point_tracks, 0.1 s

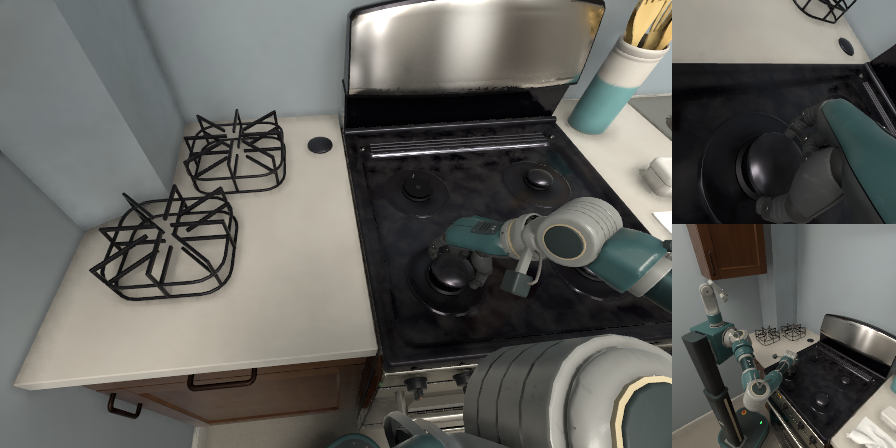R 214 80 594, 0 62 79, -71 -55 44, 48, tips 15 4 124, 15 89 125, 6 45 63, -10 43 56, -22 42 51. Base. Head -31 52. Camera 556, 0 -61 -79
0: (474.1, 226.8, 0.499)
1: (468.8, 278.5, 0.579)
2: (436.6, 255.8, 0.608)
3: (0.015, 0.004, 0.124)
4: (0.015, 0.089, 0.125)
5: (0.006, 0.045, 0.063)
6: (-0.010, 0.043, 0.056)
7: (-0.022, 0.042, 0.051)
base: (0.000, 0.000, 0.000)
head: (-0.537, 0.908)

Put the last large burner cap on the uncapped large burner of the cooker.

0: (472.1, 229.9, 0.505)
1: (463.4, 277.9, 0.588)
2: (438.6, 260.3, 0.611)
3: (0.016, 0.017, 0.124)
4: (0.016, 0.076, 0.125)
7: (-0.022, 0.041, 0.052)
